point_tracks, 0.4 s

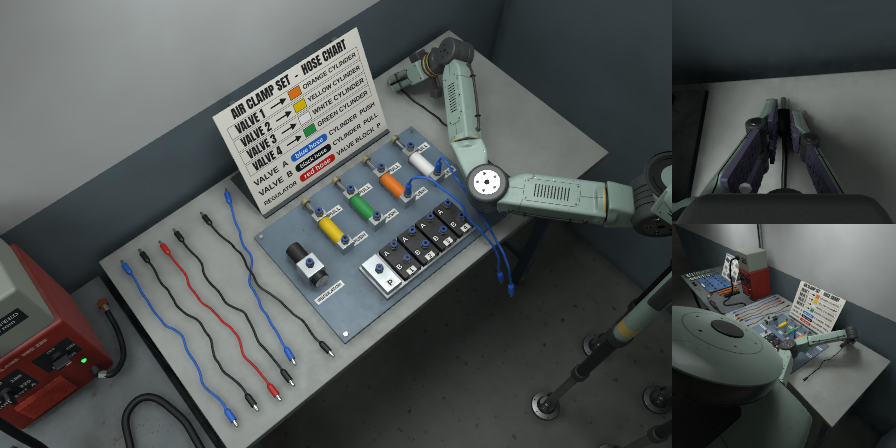R 174 -401 1781, -50 9 86, 74 -46 48, 13. Base. Camera 2236, -5 -49 -87
0: (423.2, 67.8, 1.677)
1: (392.5, 82.6, 1.773)
2: (400.8, 78.4, 1.789)
base: (0.000, 0.000, 0.000)

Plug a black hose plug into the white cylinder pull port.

0: (425.5, 62.0, 1.651)
1: (396.0, 76.4, 1.750)
2: (401.1, 73.9, 1.759)
